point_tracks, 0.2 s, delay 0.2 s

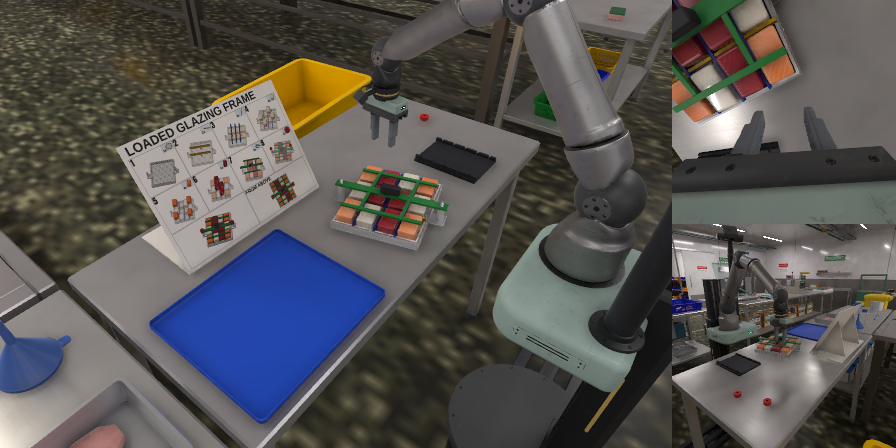R 125 -226 1234, 2 76 65, -72 -44 53, 46. Base. Camera 749, -1 -76 -65
0: (384.7, 94.5, 1.155)
1: (392.1, 141.5, 1.216)
2: (372.9, 132.9, 1.251)
base: (0.000, 0.000, 0.000)

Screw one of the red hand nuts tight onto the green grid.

0: (384.5, 94.6, 1.157)
1: (391.9, 141.5, 1.217)
2: (372.7, 132.9, 1.252)
base: (0.001, -0.097, 0.003)
